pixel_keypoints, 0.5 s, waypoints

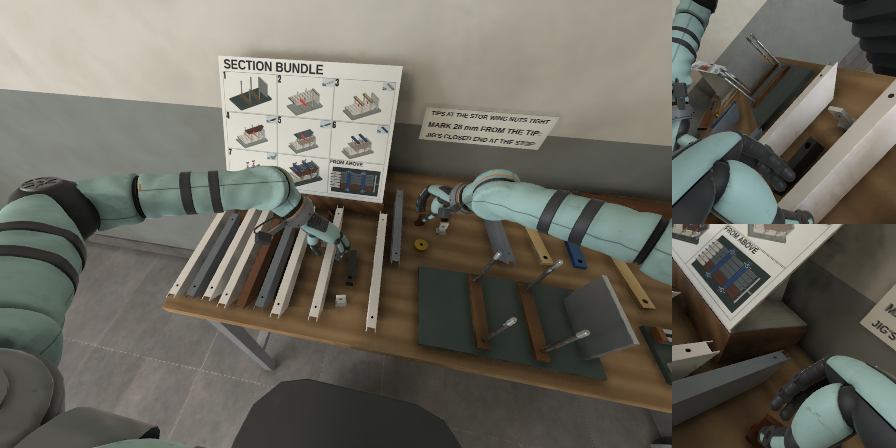R 217 -26 664, -23 59 78, -18 -81 56, 16, tips 13 25 104, 18 53 106, 3 54 105. L -17 66 591, 6 63 78, -98 -11 16, 30, tips 13 -18 105, 17 -60 106, 4 -60 105. Base. Head 12 46. Camera 549, -2 -62 -78

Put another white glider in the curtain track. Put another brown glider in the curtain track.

R610436514586493516582479509t500501500i500500500m500500500 L488496515483544511502548513t501500500i500500500m500500500 B500500500 E501500
